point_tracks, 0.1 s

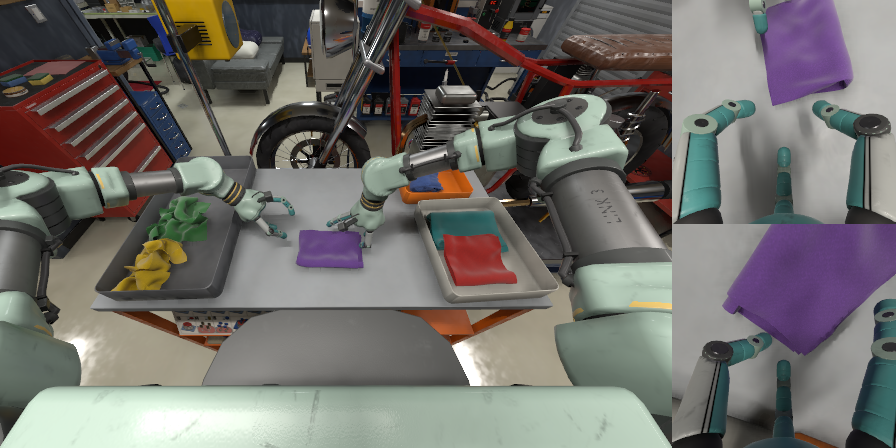R 74 40 680, -10 62 78, -15 -78 61, 85, tips 0 -25 147, 88 51 136, -22 12 147. L -165 1 686, 61 48 63, 21 67 -72, 74, tips 0 45 147, 39 -22 147, -39 -22 146. Base. Head 0 52. Camera 1487, 0 -61 -79
0: (367.9, 210.0, 0.586)
1: (363.2, 251.2, 0.648)
2: (355.8, 222.8, 0.712)
3: (0.000, -0.025, 0.147)
4: (0.088, 0.051, 0.136)
5: (-0.022, 0.012, 0.147)
10: (247.4, 202.3, 0.610)
11: (281.6, 234.2, 0.652)
12: (280.5, 213.7, 0.719)
13: (0.000, 0.045, 0.147)
14: (0.039, -0.022, 0.147)
15: (-0.039, -0.022, 0.146)
base: (0.000, 0.000, 0.000)
head: (0.000, 0.907)

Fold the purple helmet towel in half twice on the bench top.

0: (367.4, 210.5, 0.588)
1: (362.8, 251.6, 0.649)
2: (355.4, 223.0, 0.714)
4: (0.089, 0.052, 0.136)
5: (-0.022, 0.013, 0.147)
10: (247.5, 202.3, 0.610)
11: (281.7, 234.2, 0.652)
12: (280.5, 213.7, 0.719)
head: (-0.001, 0.907)
